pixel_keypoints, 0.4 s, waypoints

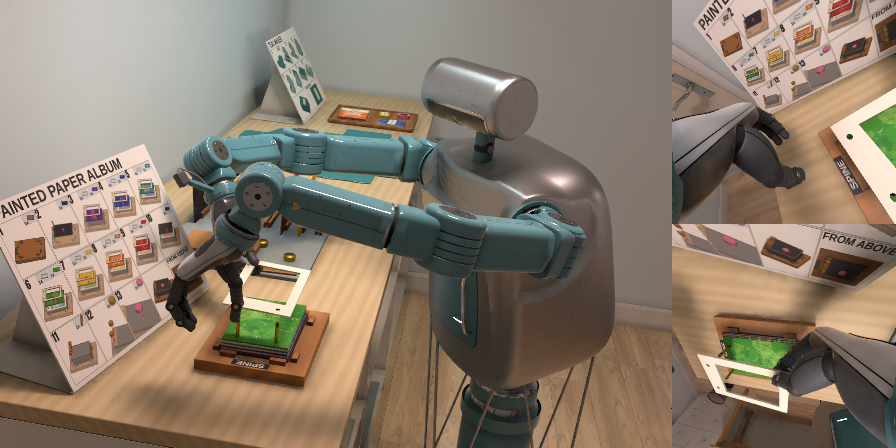R -145 69 1472, 61 49 -62, -17 85 50, 0, tips 15 41 123, 21 52 125, 5 53 125. L -185 139 1271, 12 93 36, 99 -12 -3, 50, tips 15 -14 124, 21 -79 125, 4 -79 125. Base. Camera 717, 9 -93 -35

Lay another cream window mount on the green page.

R380514502417558502416575504t506535480i497476487m500488494 L362528500397634500355640500t500500500i500500500m500500500
